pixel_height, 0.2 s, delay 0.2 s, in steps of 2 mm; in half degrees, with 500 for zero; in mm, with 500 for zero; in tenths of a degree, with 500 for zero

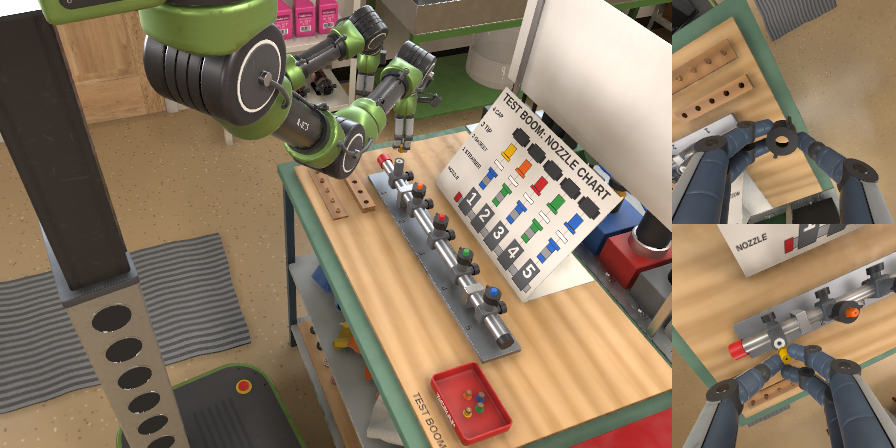R 179 869 1153, 1 99 -16, 4 -16 -99, 0, tips 0 -9 145, 12 12 148, -12 3 144. L 104 860 1340, 0 100 0, 19 0 98, 22, tips 0 20 144, 12 -20 146, -12 -19 146. Base. Camera 1904, 2 70 71, 100 -3 0

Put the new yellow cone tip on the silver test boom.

R398147510500500500500t500508497i500488495m500499500 L365095522500500500485t500477489i500520492m500522490 B500500500
